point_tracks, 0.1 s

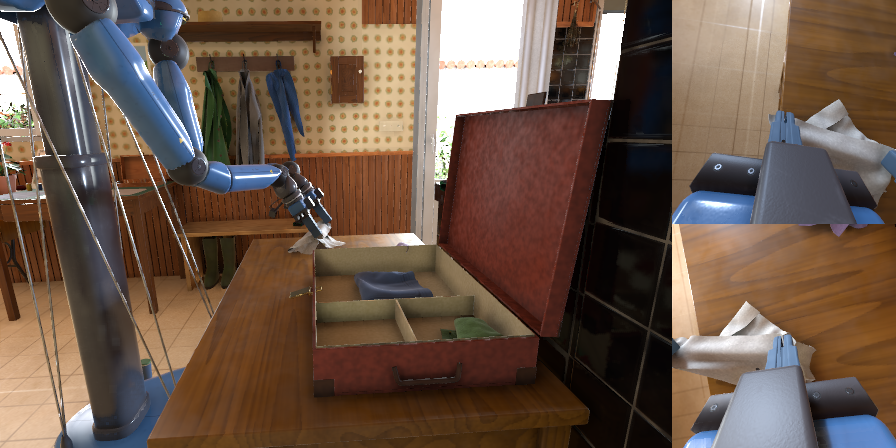R -65 28 1228, 55 81 21, 0 25 -97, 2. L -33 -18 1396, 60 77 19, -1 24 -97, 2. Base. Camera 388, -2 -97 -24
0: (294.7, 201.6, 1.203)
1: (315.6, 230.6, 1.239)
2: (315.3, 232.4, 1.217)
10: (306.3, 192.9, 1.373)
11: (326.0, 218.8, 1.385)
12: (326.2, 217.5, 1.406)
base: (0.000, 0.000, 0.000)

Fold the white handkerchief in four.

0: (294.8, 201.7, 1.204)
1: (315.7, 230.6, 1.241)
2: (315.3, 232.6, 1.216)
10: (306.3, 192.9, 1.373)
11: (326.0, 218.7, 1.386)
12: (326.2, 217.5, 1.405)
